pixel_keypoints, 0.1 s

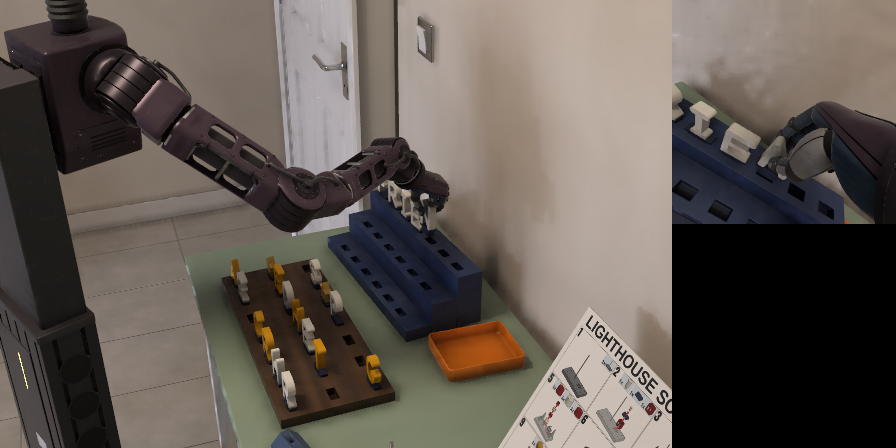R 185 -29 1843, 1 75 66, 92 -26 29, 8, tips 13 28 104, 20 49 105, 6 48 106, -8 36 47, -18 35 42. Base. Camera 1063, -4 -87 -48

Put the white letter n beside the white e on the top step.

R595410502587482502596478501t503522491i498490496m499489495r500499501l500500500 B500500500
